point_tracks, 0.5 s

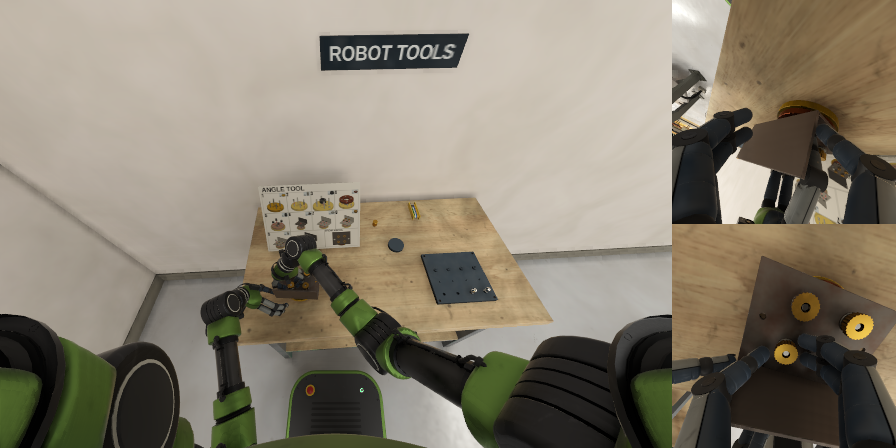R -175 231 855, 0 62 78, 93 -30 24, 31, tips 0 -24 146, 12 23 146, -12 24 147. L -209 272 805, 61 35 72, -58 -42 70, 70, tips 0 44 145, 12 -42 146, -12 -42 147. Base. Head 0 52. Camera 887, 0 -62 -78
0: (283.6, 269.0, 0.761)
1: (282.6, 285.9, 0.849)
2: (295.7, 281.0, 0.861)
3: (0.000, -0.024, 0.146)
4: (0.012, 0.023, 0.146)
5: (-0.012, 0.024, 0.147)
10: (247.2, 295.0, 0.719)
11: (272.0, 291.0, 0.836)
12: (282.1, 307.3, 0.773)
13: (0.000, 0.044, 0.145)
14: (0.012, -0.042, 0.146)
15: (-0.012, -0.042, 0.147)
base: (0.000, 0.000, 0.000)
head: (0.001, 0.901)

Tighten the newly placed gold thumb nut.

0: (283.6, 268.9, 0.761)
1: (286.1, 284.5, 0.852)
2: (292.2, 282.3, 0.858)
3: (0.000, -0.014, 0.145)
4: (0.012, 0.014, 0.146)
5: (-0.012, 0.016, 0.146)
10: (247.2, 294.9, 0.719)
11: (272.0, 291.0, 0.836)
12: (282.1, 307.2, 0.773)
14: (0.012, -0.043, 0.147)
15: (-0.012, -0.043, 0.147)
head: (-0.001, 0.901)
